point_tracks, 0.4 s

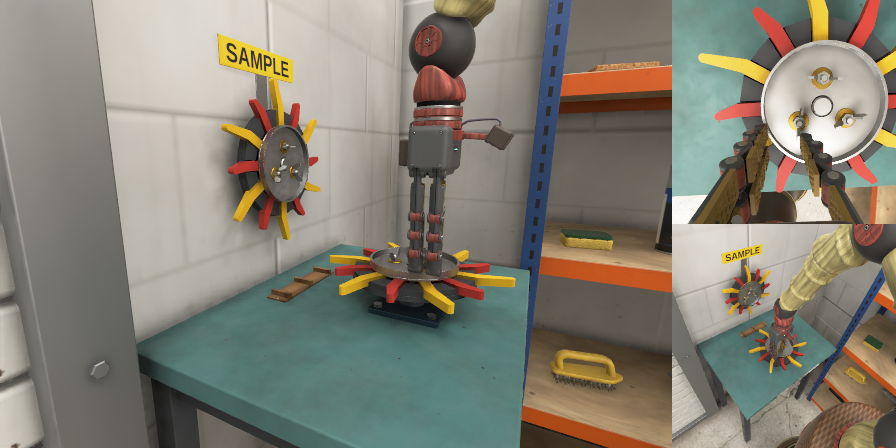R 135 45 520, 0 98 21, 49 -18 85, 35. Base. Camera 260, 0 -98 -21
0: (433.4, 170.5, 0.495)
1: (423.2, 259.4, 0.497)
2: (433.5, 249.5, 0.544)
base: (0.000, 0.000, 0.000)

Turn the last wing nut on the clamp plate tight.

0: (418.8, 168.4, 0.483)
1: (408.9, 259.6, 0.484)
2: (420.6, 249.7, 0.531)
